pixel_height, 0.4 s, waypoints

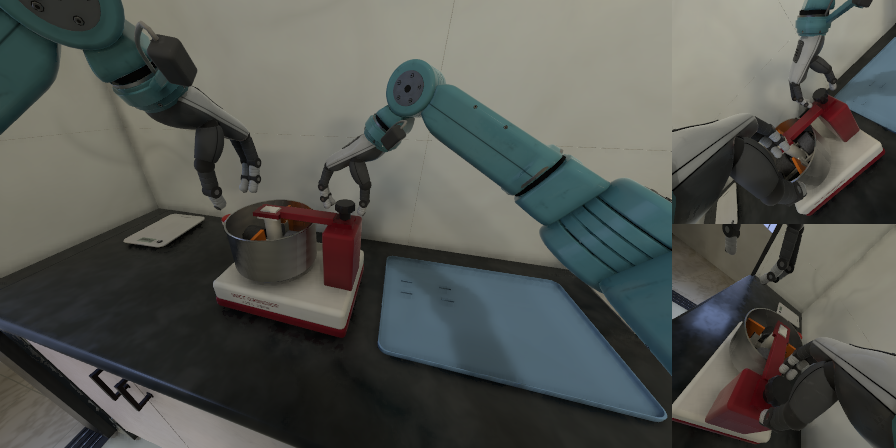R 17 187 410, 0 100 0, -86 0 51, 58, tips 15 10 124, 21 83 126, 4 83 125. L -150 122 315, 0 100 0, -29 0 -96, 50, tips 15 -14 124, 21 -79 125, 4 -79 125. Base. Head 0 29. Camera 453, 0 49 87, 100 0 0

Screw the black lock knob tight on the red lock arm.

R367200273500500500501t500500500i499499500m500500500 L234190331500500500499t500500500 B500500500
